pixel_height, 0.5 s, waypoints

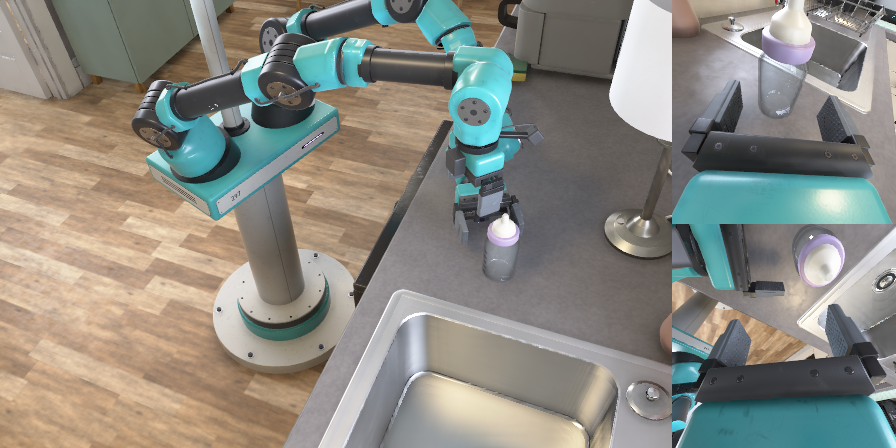R 165 752 818, 0 100 0, 35 0 -94, 94. L 208 875 834, 9 11 -99, -100 0 -9, 94. Camera 939, -7 70 71, 99 10 0

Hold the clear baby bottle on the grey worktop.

R472188186 L499252051500500500484
